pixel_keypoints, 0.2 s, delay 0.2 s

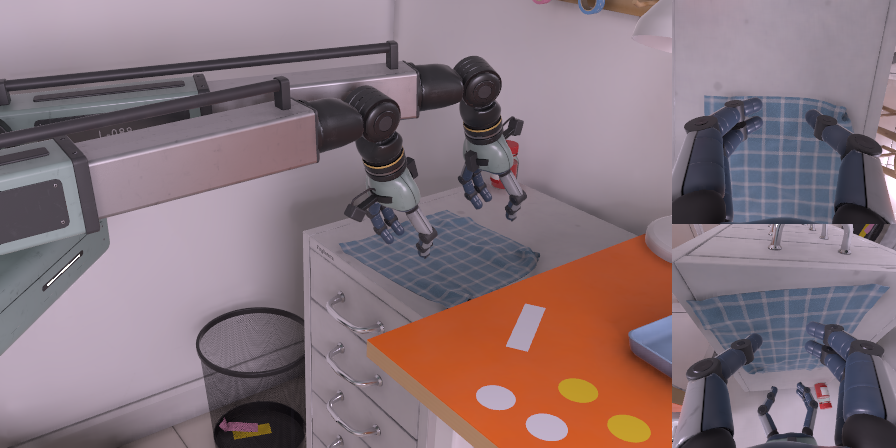R 109 24 1201, 26 70 67, -64 -39 66, 47, tips 0 -33 146, 12 32 146, -12 31 147. L 269 -33 1321, 25 73 63, 60 39 -69, 47, tips 0 32 146, 12 -31 146, -12 -32 147. Camera 1271, 0 -90 -44

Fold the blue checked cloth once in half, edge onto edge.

R555475527583571525557545522t500500500i500501500m500501500 L644424517665520514640497513t500500500i500500500m500500500
